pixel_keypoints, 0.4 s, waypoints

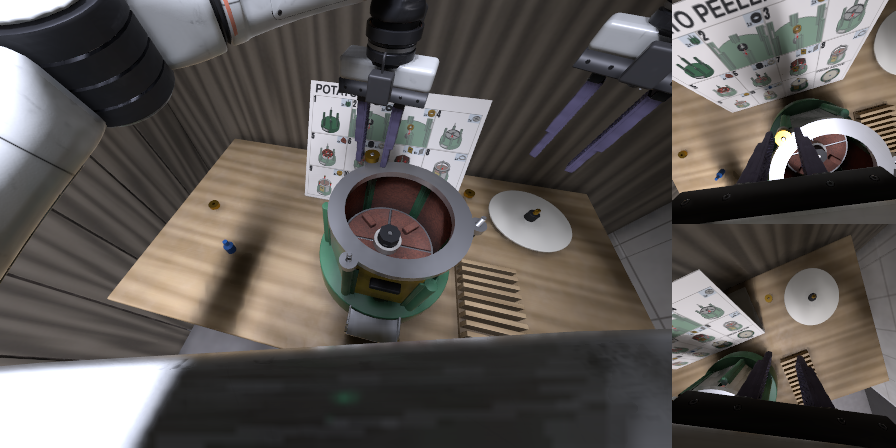R 370 -115 375, 0 56 83, 72 58 -39, 44. L 71 -133 439, 0 56 83, 93 31 -20, 38. Base. Head -3 56. Camera 524, 0 -56 -83

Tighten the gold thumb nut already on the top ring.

R797278501 L545301500548390530522403469 E500500
